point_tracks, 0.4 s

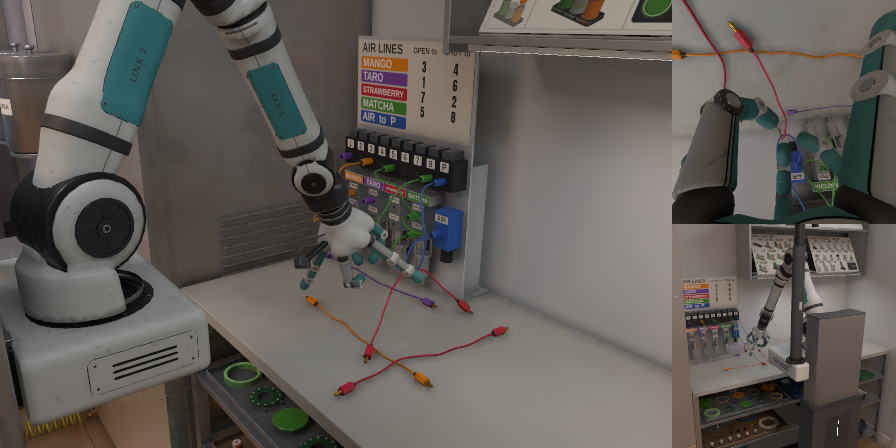R 54 88 1132, 36 70 62, 23 -71 67, 31, tips 0 -23 132, 111 -36 130, 14 19 133, -14 19 132, -113 -37 129. Base. Camera 594, 0 -95 -32
0: (341.4, 225.1, 1.057)
1: (361.1, 280.3, 1.115)
2: (366.3, 259.8, 1.149)
3: (0.000, -0.023, 0.132)
4: (0.111, -0.036, 0.130)
5: (0.014, 0.019, 0.133)
6: (-0.014, 0.019, 0.132)
7: (-0.113, -0.037, 0.129)
base: (0.000, 0.000, 0.000)

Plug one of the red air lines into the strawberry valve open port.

0: (342.4, 226.5, 1.056)
1: (361.6, 281.7, 1.114)
2: (365.9, 261.3, 1.148)
3: (0.000, -0.023, 0.133)
4: (0.113, -0.037, 0.129)
5: (0.014, 0.018, 0.133)
7: (-0.112, -0.037, 0.129)
